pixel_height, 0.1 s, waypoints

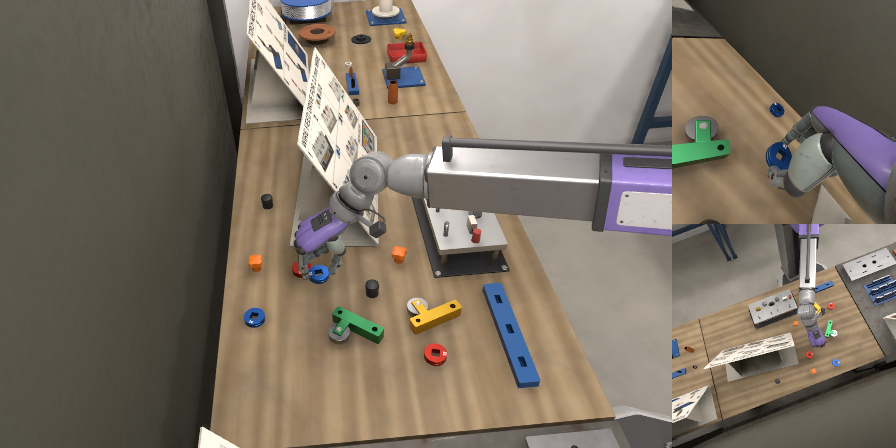R -68 769 727, 0 100 0, -98 0 -22, 14, tips 15 23 122, 15 73 123, 7 33 70, -8 29 64, -17 31 57. Base. Camera 834, -3 67 75, 100 5 0

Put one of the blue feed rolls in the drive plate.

R340253093500500500486t500513497i501488498m500500500r500500499l501500501 B500500500
